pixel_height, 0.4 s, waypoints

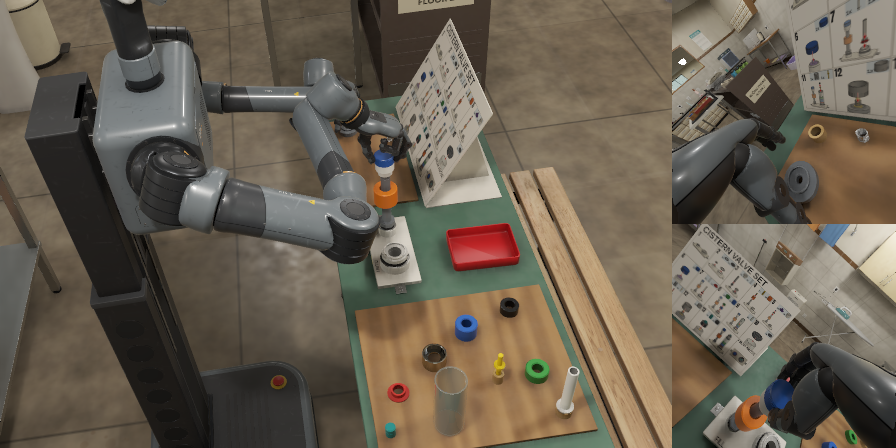R 21 1070 1277, 0 100 -1, 98 1 22, 35, tips 16 21 123, 26 74 124, 6 73 124, -14 43 56. L -69 1252 1673, 0 100 0, -39 0 -92, 96, tips 17 13 122, 29 -106 123, 6 -107 124, -13 -41 67. Base. Camera 1310, -5 70 71, 100 8 0

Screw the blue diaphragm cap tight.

R383154240500483499503t499498500i500502500m500503500r500500500 L346114058t500500500i500500500m500500500r500500500 B500500500
